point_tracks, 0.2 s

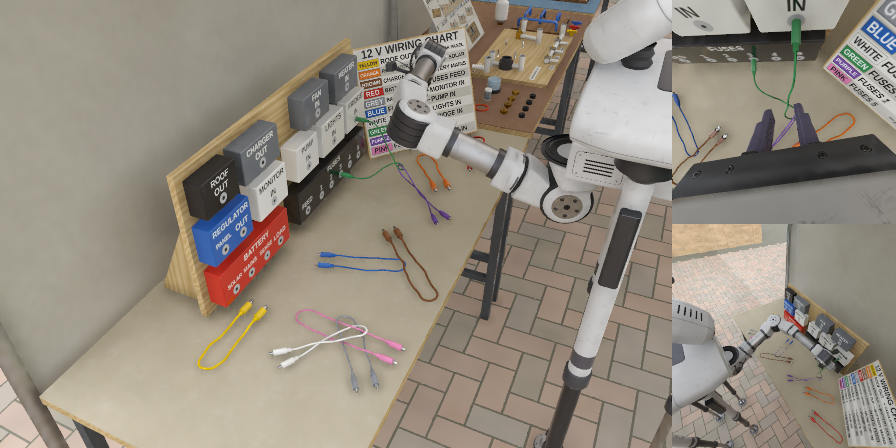R 170 -295 1740, -37 67 65, 25 -60 76, 28. Base. Camera 1051, -4 -79 -61
0: (413.5, 85.7, 1.662)
1: (393.0, 123.8, 1.721)
2: (396.1, 115.8, 1.758)
base: (0.000, 0.000, 0.000)

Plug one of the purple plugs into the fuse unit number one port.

0: (420.5, 89.3, 1.655)
1: (402.0, 129.2, 1.710)
2: (402.9, 121.0, 1.748)
